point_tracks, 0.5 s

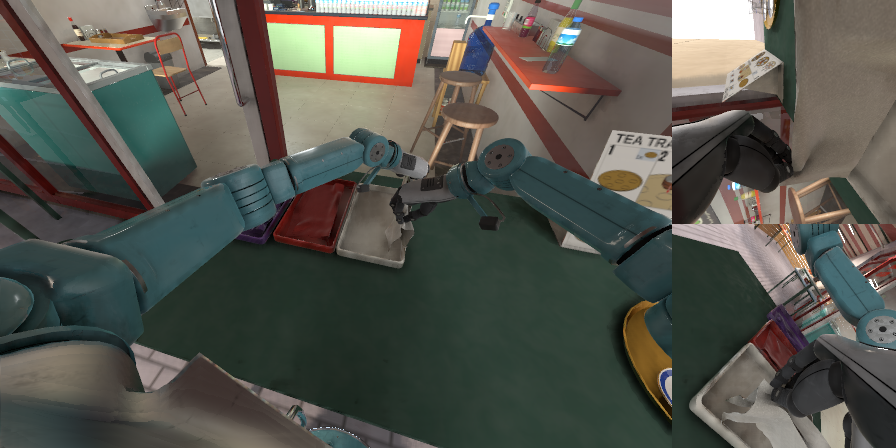R 159 -14 569, -7 51 86, -95 -28 9, 0, tips 15 44 122, 23 53 125, 3 54 125. L 206 -142 695, 21 -6 98, -97 -17 20, 0, tips 12 -48 121, 22 -56 125, 4 -59 126. Base. Head 28 46. Camera 534, 0 -69 -72
0: (423.8, 183.6, 0.466)
1: (408.2, 218.3, 0.568)
2: (399.7, 215.8, 0.570)
3: (0.015, 0.044, 0.122)
4: (0.023, 0.053, 0.125)
5: (0.003, 0.054, 0.125)
10: (412.3, 165.3, 0.577)
11: (404.6, 172.2, 0.697)
12: (411.9, 173.1, 0.693)
13: (0.012, -0.048, 0.121)
14: (0.022, -0.056, 0.125)
15: (0.004, -0.059, 0.126)
base: (0.000, 0.000, 0.000)
head: (0.489, 0.804)

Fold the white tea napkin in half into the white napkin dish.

0: (440.2, 169.9, 0.444)
1: (424.7, 211.5, 0.542)
2: (415.5, 209.4, 0.544)
3: (0.019, 0.070, 0.109)
4: (0.019, 0.033, 0.115)
5: (0.005, 0.044, 0.120)
10: (429.9, 155.7, 0.551)
11: (418.2, 164.8, 0.671)
12: (425.8, 165.8, 0.667)
13: (0.019, -0.068, 0.110)
14: (0.019, -0.037, 0.117)
15: (0.005, -0.048, 0.120)
